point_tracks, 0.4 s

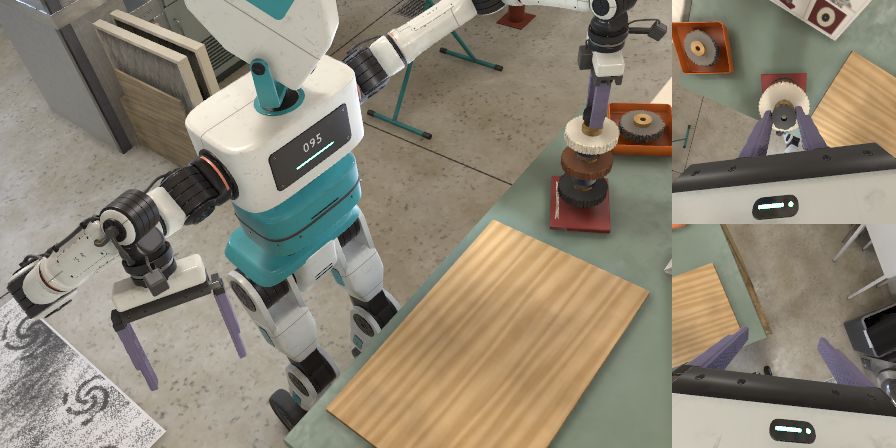R -213 213 991, 25 86 45, -94 33 -11, 128. L 531 -224 1333, 16 67 72, -11 74 -66, 43. Camera 1166, -15 -67 -72
0: (166.5, 299.2, 0.937)
1: (241.7, 345.4, 0.999)
2: (148.6, 380.0, 0.983)
10: (601.6, 64.1, 1.246)
11: (595.9, 123.5, 1.312)
12: (591.2, 104.3, 1.354)

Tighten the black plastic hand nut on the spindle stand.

0: (166.3, 299.1, 0.937)
1: (241.5, 345.4, 0.999)
2: (148.4, 380.0, 0.983)
10: (601.5, 63.8, 1.247)
11: (584.9, 119.7, 1.325)
12: (602.0, 107.6, 1.342)
